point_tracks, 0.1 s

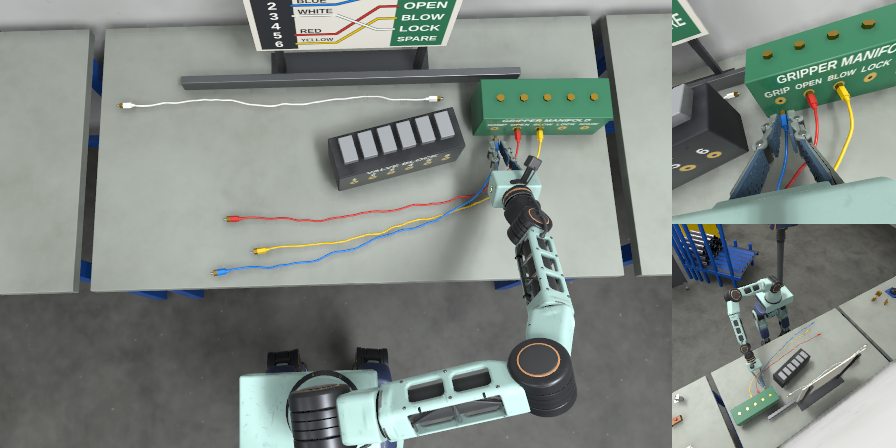R 381 -175 1351, -1 -66 75, 100 -1 0, 13. Base. Camera 1352, 0 -20 -98
0: (509.3, 179.0, 1.261)
1: (490.1, 148.5, 1.351)
2: (504.2, 148.3, 1.351)
base: (0.000, 0.000, 0.000)

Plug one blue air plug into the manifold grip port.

0: (509.2, 178.2, 1.261)
1: (492.8, 147.7, 1.352)
2: (501.3, 147.6, 1.352)
